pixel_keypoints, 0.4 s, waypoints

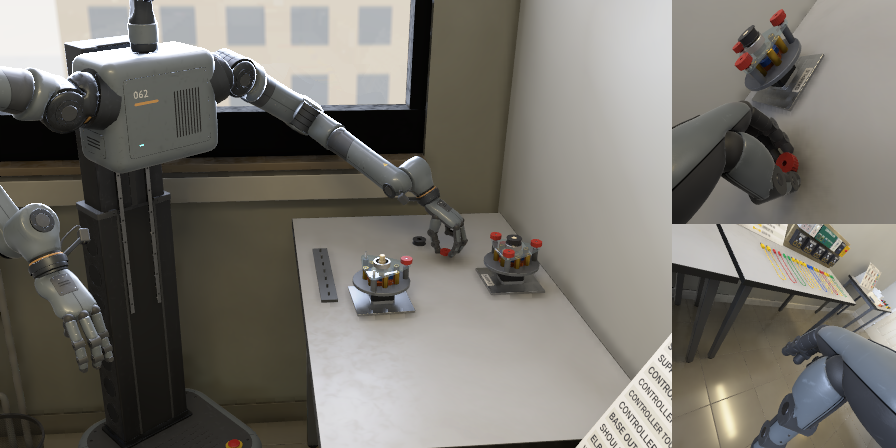R -440 210 1316, -1 92 40, 71 29 -64, 96, tips 17 -13 122, 29 106 123, 6 107 125, -18 107 121. L 290 68 1995, -1 92 40, -91 -18 38, 21, tips 17 -28 123, 25 -66 124, 6 -66 124, -13 -41 62. Base. Camera 883, 1 -92 -40

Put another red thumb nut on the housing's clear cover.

R241587500t500500500i500500500 L601452479594515478604518481t500496499i500503499m500502500r500500500 B500500500
